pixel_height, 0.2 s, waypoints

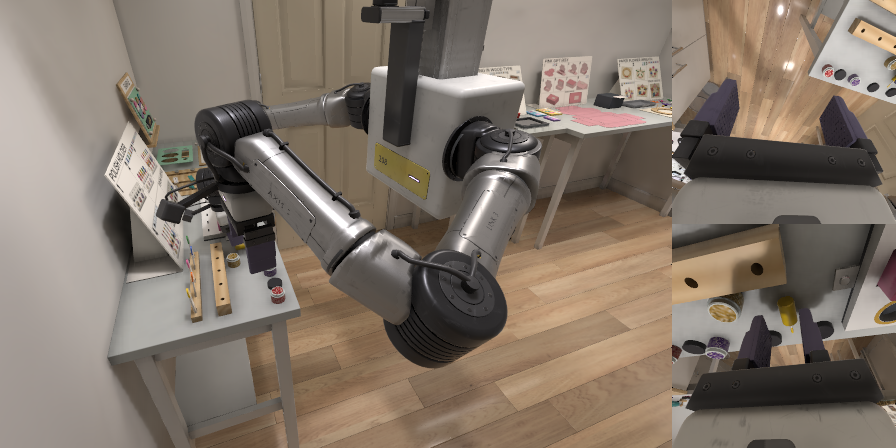R -275 552 810, 14 99 5, -34 0 94, 34. L -129 316 443, 0 100 0, -47 0 88, 94. Base. Camera 601, 0 53 85, 100 0 0

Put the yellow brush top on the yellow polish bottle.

R235236046500499500500 L251243285
